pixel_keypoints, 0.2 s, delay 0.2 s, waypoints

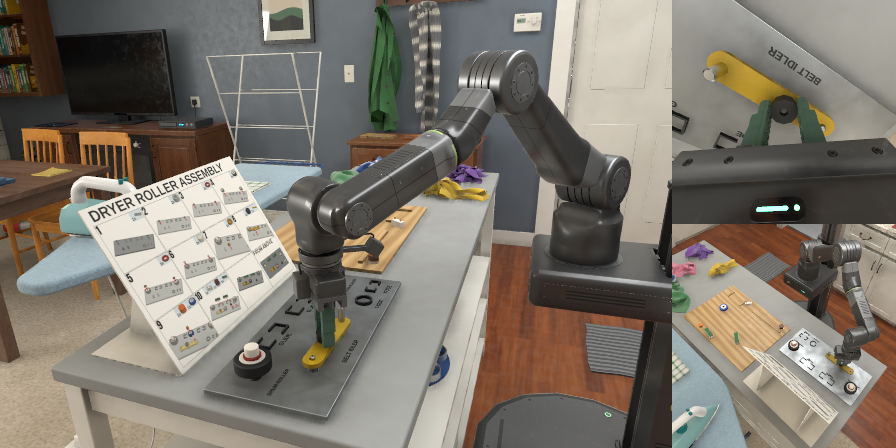R -18 180 829, 4 94 33, 29 31 -91, 28. Base. Camera 484, -4 -94 -33

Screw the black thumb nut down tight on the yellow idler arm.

R485562500487657485488667515 B500500500
